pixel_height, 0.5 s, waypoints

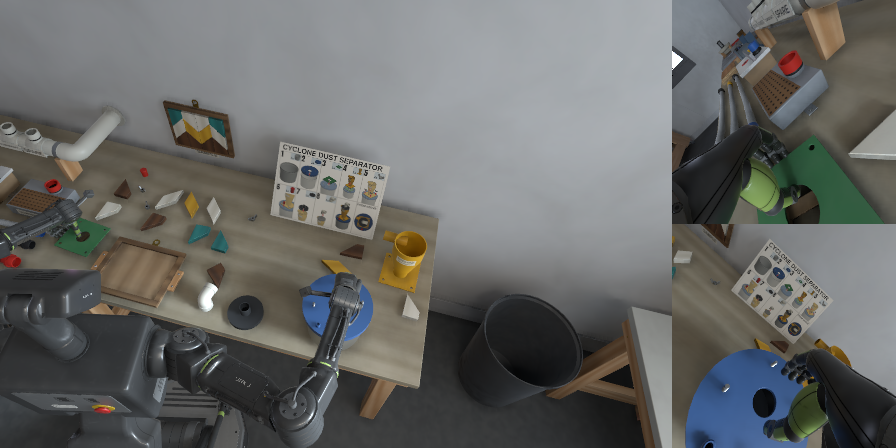R 93 1102 563, 1 100 3, 17 -3 99, 67, tips 15 6 125, 21 88 126, 4 88 125, -12 89 122, -28 91 109. L -880 1293 886, 0 100 0, 92 0 -39, 38, tips 16 -20 124, 21 -73 125, 4 -73 125, -13 -71 121, -28 -70 110. Base. Camera 1314, 6 80 60, 100 -7 0

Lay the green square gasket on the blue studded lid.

R339294222t500500500i500500500m500500500r500500500l500501500 L070230030500500500486t499489498i500508499m501502500r500503500l500500500 B500500500
